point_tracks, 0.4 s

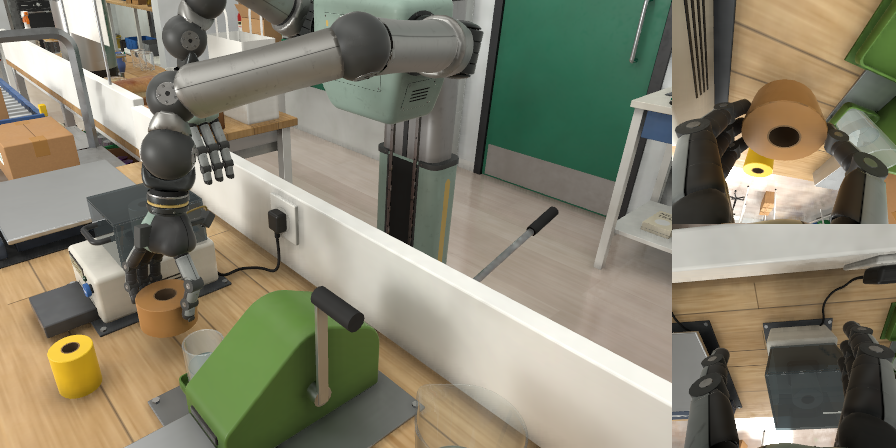R -266 -121 1038, 0 89 46, 63 36 -69, 126, tips 0 -75 145, 23 74 147, 0 74 147, -23 74 147. L -267 118 829, -12 94 31, 82 26 -50, 83, tips 0 51 145, 23 -45 146, 0 -50 146, -23 -44 146. Camera 576, 0 -89 -46
0: (192.0, 100.8, 0.982)
1: (183.5, 151.6, 1.088)
2: (217.6, 172.2, 0.987)
3: (0.000, -0.075, 0.145)
4: (0.023, 0.074, 0.147)
5: (0.000, 0.074, 0.147)
6: (-0.023, 0.074, 0.147)
10: (166.6, 226.0, 0.792)
11: (187.6, 309.3, 0.803)
12: (144.2, 287.3, 0.855)
13: (0.000, 0.051, 0.145)
14: (0.023, -0.045, 0.146)
15: (0.000, -0.050, 0.146)
16: (-0.023, -0.044, 0.146)

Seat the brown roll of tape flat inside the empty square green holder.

0: (192.1, 100.9, 0.982)
1: (183.5, 151.7, 1.088)
2: (217.6, 172.3, 0.987)
10: (194.5, 223.6, 0.797)
11: (224.1, 299.5, 0.824)
12: (171.0, 293.8, 0.837)
13: (0.000, 0.021, 0.141)
14: (0.023, -0.028, 0.145)
15: (0.000, -0.030, 0.145)
16: (-0.023, -0.027, 0.144)
